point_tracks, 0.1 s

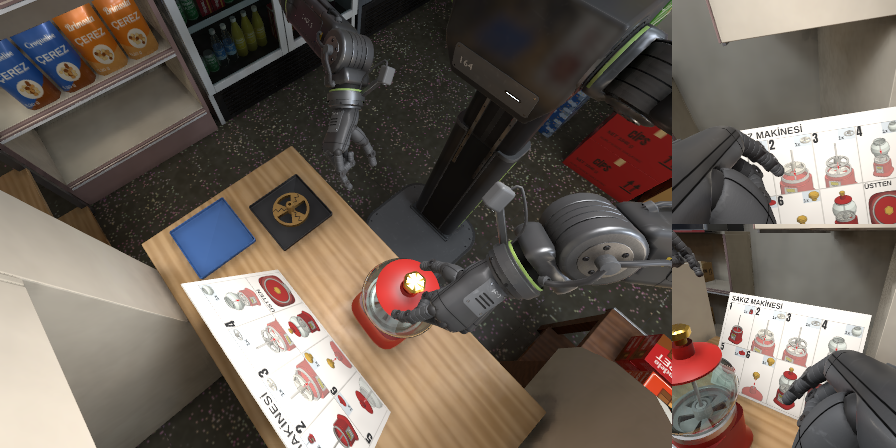R 45 -96 592, 48 70 53, -67 68 -30, 37, tips 12 5 104, 12 74 106, 6 36 62, -9 34 55, -18 32 50. L 104 90 429, -43 7 90, 57 -76 33, 46, tips 13 1 105, 13 -79 105, 5 -36 62, -8 -34 55, -18 -33 50. Base. Camera 1667, -1 -40 -92
0: (327.7, 114.9, 0.528)
1: (369.0, 162.0, 0.600)
2: (349.0, 181.5, 0.583)
3: (0.012, 0.005, 0.104)
4: (0.012, 0.074, 0.106)
5: (0.006, 0.036, 0.062)
6: (-0.009, 0.034, 0.055)
7: (-0.018, 0.032, 0.050)
10: (487.9, 303.5, 0.321)
11: (423.1, 269.8, 0.440)
12: (399.4, 309.6, 0.419)
13: (0.013, 0.001, 0.105)
14: (0.013, -0.079, 0.105)
15: (0.005, -0.036, 0.062)
16: (-0.008, -0.034, 0.055)
17: (-0.018, -0.033, 0.050)
base: (0.000, 0.000, 0.000)

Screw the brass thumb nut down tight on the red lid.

0: (327.7, 115.0, 0.528)
1: (369.0, 162.2, 0.600)
2: (349.2, 181.5, 0.583)
7: (-0.018, 0.033, 0.049)
10: (492.4, 306.9, 0.319)
11: (426.2, 271.7, 0.438)
12: (402.1, 312.5, 0.416)
13: (0.013, 0.003, 0.105)
14: (0.013, -0.082, 0.105)
15: (0.006, -0.036, 0.062)
16: (-0.008, -0.034, 0.056)
